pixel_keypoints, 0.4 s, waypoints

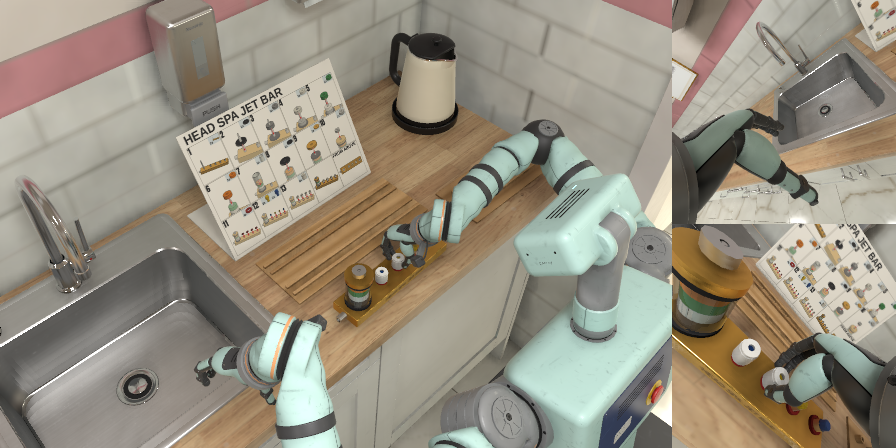R 130 73 1385, 1 69 73, -71 -51 49, 25, tips 13 20 105, 20 56 105, 5 57 105. L -139 234 941, 0 68 73, 93 28 -26, 81, tips 13 10 103, 18 -89 104, 3 -90 105. Base. Camera 1118, -1 -68 -73

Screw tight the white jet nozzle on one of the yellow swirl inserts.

R564492500573549509549552491t499496500i500505500m500504500 L393672500 B500500500
